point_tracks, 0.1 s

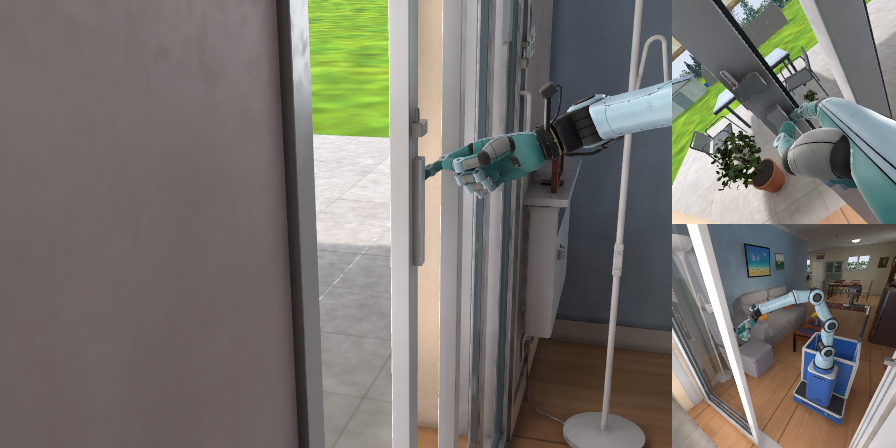R 208 -68 1399, -67 59 -44, -60 -10 79, 0, tips 39 93 113, 28 142 139, 6 48 76, -12 44 70, -26 45 65. Camera 1488, -3 -95 -31
0: (497.9, 144.9, 1.452)
1: (461.0, 183.8, 1.391)
2: (452.6, 183.2, 1.407)
3: (0.039, 0.093, 0.113)
4: (0.028, 0.142, 0.139)
5: (0.006, 0.048, 0.076)
6: (-0.012, 0.044, 0.070)
7: (-0.026, 0.045, 0.065)

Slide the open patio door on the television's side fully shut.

0: (481.9, 155.3, 1.397)
1: (447.9, 197.2, 1.330)
2: (438.5, 196.7, 1.345)
3: (0.039, 0.092, 0.113)
4: (0.034, 0.132, 0.144)
6: (-0.011, 0.044, 0.070)
